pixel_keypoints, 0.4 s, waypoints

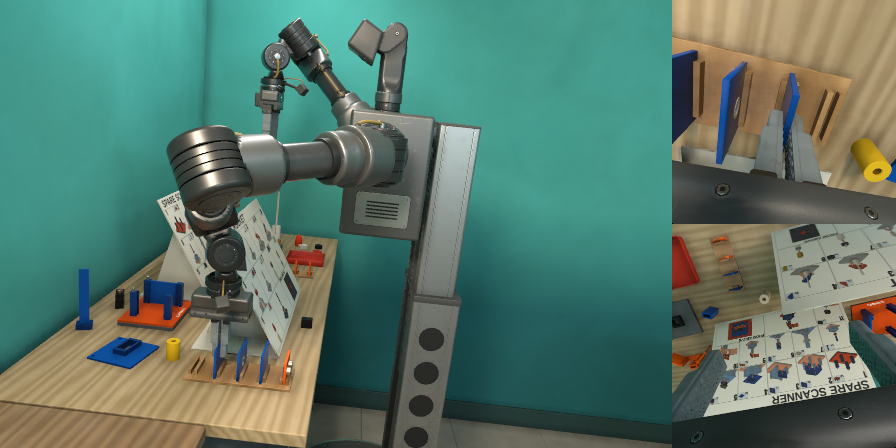R -182 -242 1404, -10 97 22, -4 22 -97, 110. L -231 249 1013, -10 97 23, -99 -11 2, 5. Base. Camera 546, 10 -97 -23

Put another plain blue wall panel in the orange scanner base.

R437301500 L387592498380675498389677498 B500500500
